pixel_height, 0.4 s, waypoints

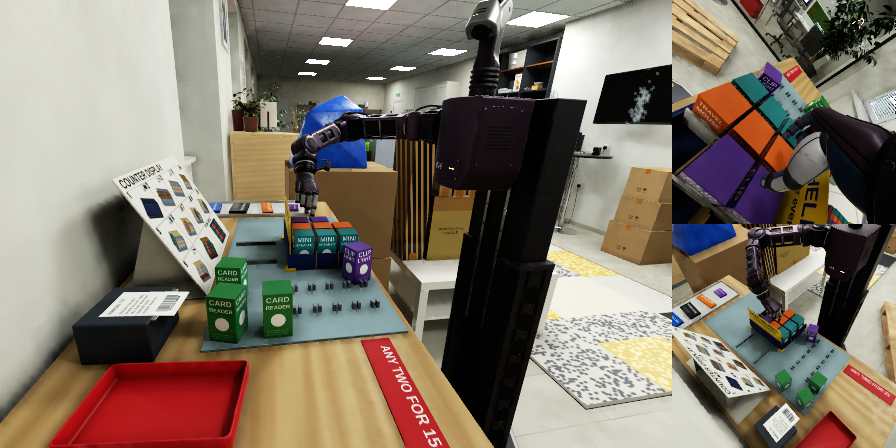R -68 257 891, -9 100 -3, 27 0 -96, 37, tips 14 6 104, 13 72 105, 5 37 56, -9 35 48, -18 34 44. Base. Camera 386, 1 30 95, 100 -4 0

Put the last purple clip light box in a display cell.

R338226126517473465503t500498500i500504500m500499506r500499507l500500503 B500500500
